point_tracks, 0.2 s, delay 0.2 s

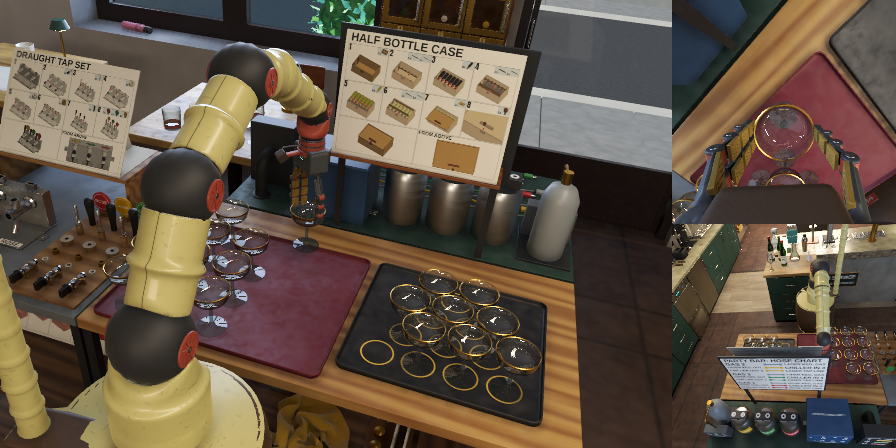R -72 -38 1493, -7 84 54, 51 50 -70, 89. Camera 944, 7 -84 -54
0: (309.5, 166.6, 1.428)
1: (297.3, 198.2, 1.531)
2: (317.4, 218.5, 1.455)

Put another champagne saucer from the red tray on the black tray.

0: (351.2, 175.1, 1.412)
1: (335.0, 207.6, 1.510)
2: (360.2, 226.3, 1.443)
